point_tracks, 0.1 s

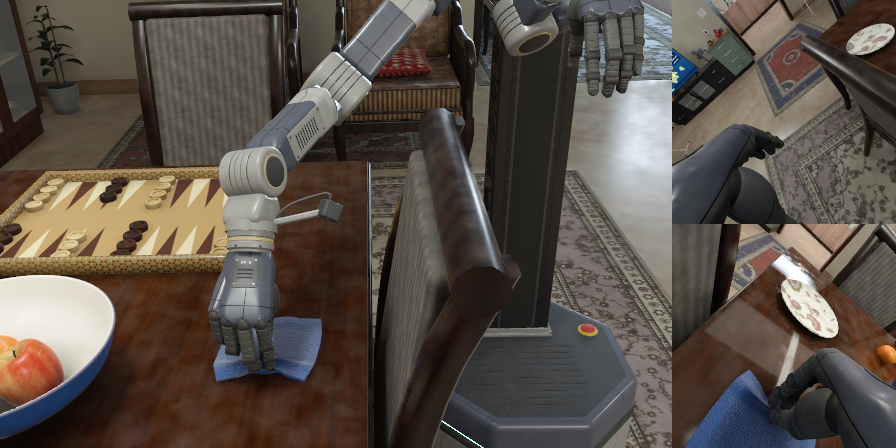R -93 171 868, 5 88 47, -10 47 -88, 0, tips 15 37 126, 25 51 126, 7 53 126, -10 40 66, -22 39 60. L 330 -200 897, 5 88 47, 4 -47 88, 96, tips 15 12 123, 21 -106 124, 4 -106 125, -13 -107 122, -28 -104 102. Camera 1316, -5 -88 -47
0: (252.7, 277.8, 0.812)
1: (264.0, 352.0, 0.877)
2: (261.0, 362.1, 0.859)
3: (0.015, 0.037, 0.126)
4: (0.025, 0.051, 0.126)
5: (0.007, 0.053, 0.126)
6: (-0.010, 0.040, 0.066)
7: (-0.022, 0.039, 0.060)
10: (596.6, -23.4, 0.841)
11: (572.9, 60.6, 0.949)
12: (597.8, 84.8, 0.846)
13: (0.015, 0.012, 0.123)
14: (0.021, -0.106, 0.124)
15: (0.004, -0.106, 0.125)
16: (-0.013, -0.107, 0.122)
17: (-0.028, -0.104, 0.102)

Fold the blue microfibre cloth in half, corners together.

0: (252.8, 279.0, 0.813)
1: (264.3, 352.9, 0.878)
2: (261.2, 363.1, 0.860)
3: (0.016, 0.058, 0.119)
4: (0.022, 0.042, 0.123)
5: (0.006, 0.044, 0.122)
6: (-0.010, 0.040, 0.063)
7: (-0.020, 0.039, 0.057)
10: (596.6, -23.4, 0.841)
11: (572.8, 60.7, 0.948)
12: (597.8, 84.8, 0.846)
